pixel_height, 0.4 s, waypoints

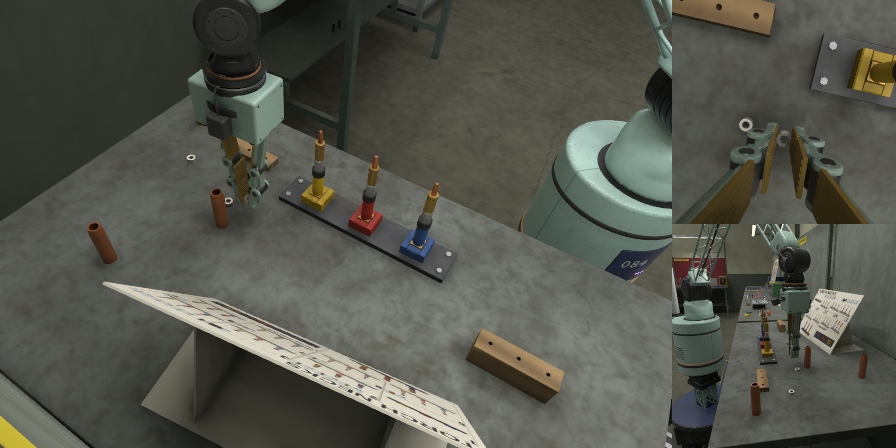R -123 636 607, 0 100 0, 89 0 -46, 17. Base. Camera 699, 5 76 65, 100 -6 0

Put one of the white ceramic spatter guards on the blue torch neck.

R308168151500500500484 B500500500
